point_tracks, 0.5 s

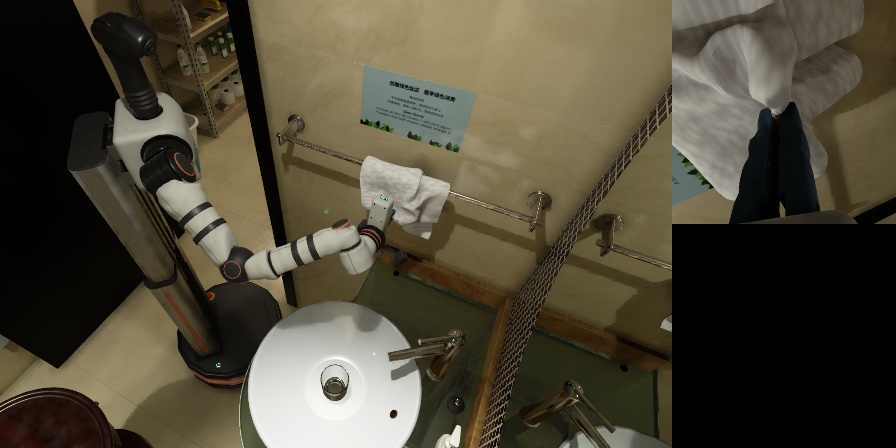R 143 -23 1019, 47 -48 74, -14 79 60, 5. Camera 1180, 0 -64 -77
0: (370.4, 236.9, 0.930)
1: (389.5, 210.7, 1.011)
2: (387.5, 218.1, 1.026)

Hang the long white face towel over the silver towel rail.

0: (370.5, 236.9, 0.930)
1: (390.3, 208.1, 1.006)
2: (387.0, 220.4, 1.031)
